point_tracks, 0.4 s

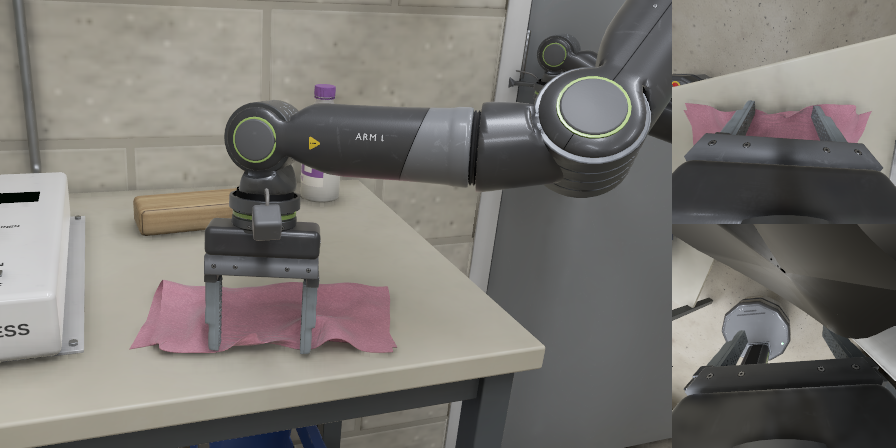R 398 -121 1330, -6 93 37, 44 -31 84, 110. L -78 118 705, -6 97 23, -100 -5 -4, 82. Camera 1207, 6 -93 -37
0: (549.7, 99.8, 1.286)
1: (532.5, 169.0, 1.276)
2: (545.3, 153.7, 1.385)
10: (263.2, 224.3, 0.678)
11: (209.8, 335.0, 0.703)
12: (308.8, 339.0, 0.707)

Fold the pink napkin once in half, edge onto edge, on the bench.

0: (549.4, 99.7, 1.286)
1: (532.2, 169.0, 1.275)
2: (545.1, 153.6, 1.385)
10: (268.4, 231.5, 0.679)
11: (208.3, 341.4, 0.705)
12: (320.7, 345.8, 0.710)
